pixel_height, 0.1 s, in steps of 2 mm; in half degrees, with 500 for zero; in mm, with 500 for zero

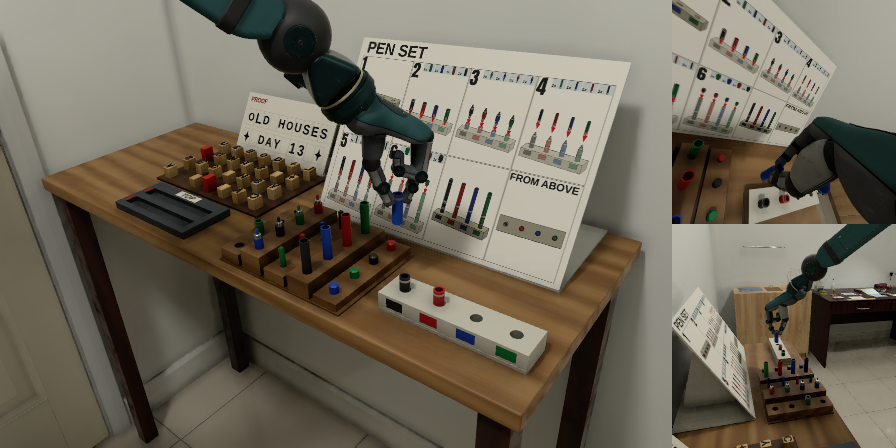R 57 317 637, 0 100 0, 98 0 21, 1, tips 15 35 124, 16 58 126, 6 45 63. Camera 1257, -3 48 87, 100 7 0

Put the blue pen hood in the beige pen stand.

R428209470500508499499t502512496i502488496m500500500
